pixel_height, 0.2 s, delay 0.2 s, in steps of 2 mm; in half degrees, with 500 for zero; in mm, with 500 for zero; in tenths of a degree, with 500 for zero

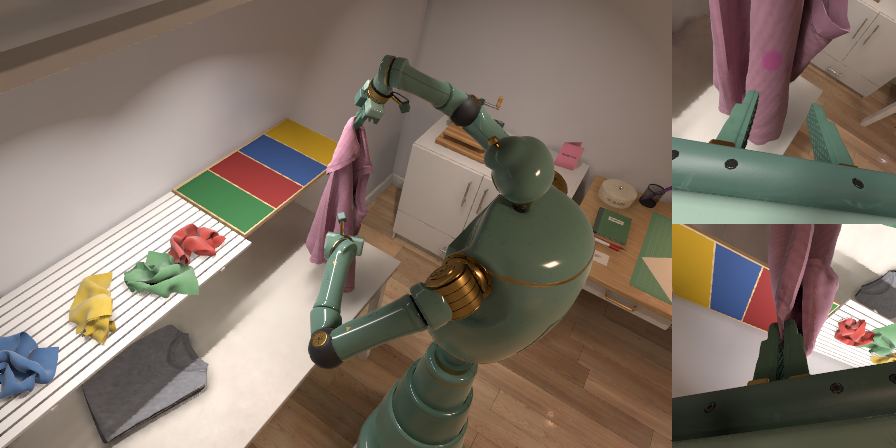R 116 757 1176, -36 91 21, 3 24 -97, 3. L 119 1081 1031, 15 57 81, 98 0 -18, 50. Base. Camera 2302, 5 70 71, 100 -8 0

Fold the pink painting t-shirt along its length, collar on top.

R355123773500500500502 L351235608500496499503 B500500500
